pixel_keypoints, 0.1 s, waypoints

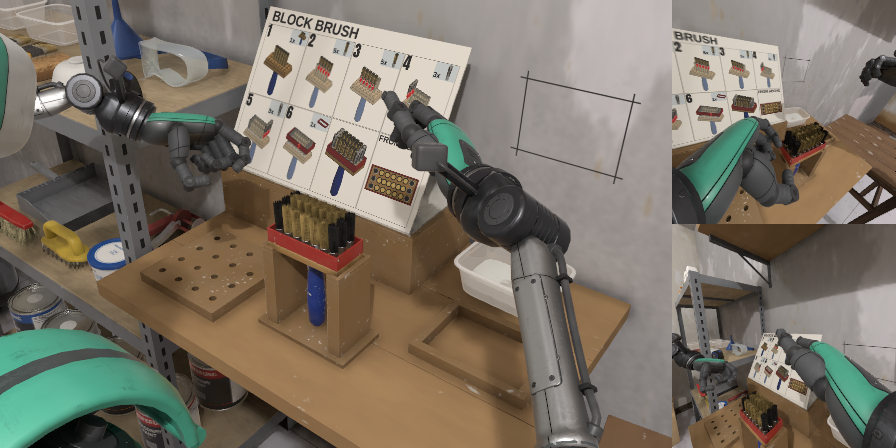R 56 -64 761, -63 16 76, 27 -87 41, 0, tips 64 96 79, 23 80 105, 5 84 111, -13 78 106, -32 69 91. L -154 -60 943, 51 85 -12, -78 40 -47, 22, tips 16 -21 107, 17 -73 108, 6 -43 74, -10 -40 66, -22 -39 60. Base. Camera 692, -1 -85 -53

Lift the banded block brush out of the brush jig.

R642383487552420487557399487t500500501i500500500m500500500r500500500l500500500 L348328498376443500402427500t500500500i500501500m500500499r500499499l500500500 B500500500
